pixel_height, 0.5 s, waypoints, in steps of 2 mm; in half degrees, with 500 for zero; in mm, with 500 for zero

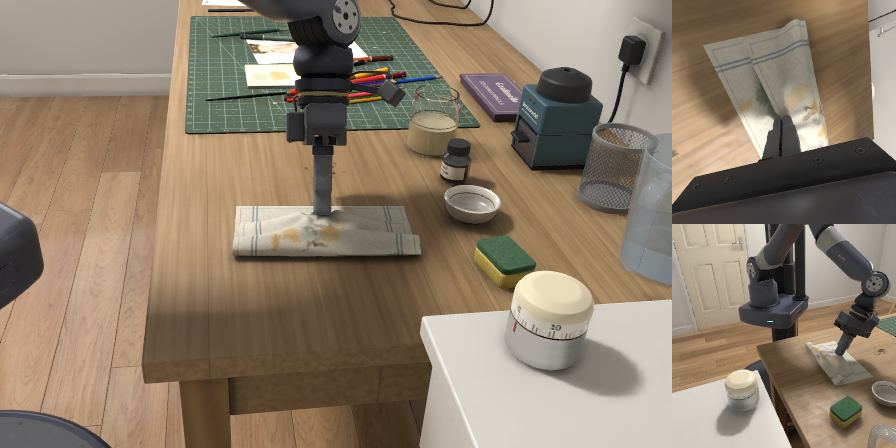R 5 440 741, 3 90 -43, 7 -43 -90, 1. Camera 1229, 3 53 85, 100 -5 0

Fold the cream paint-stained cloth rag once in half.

R319190392476500497499
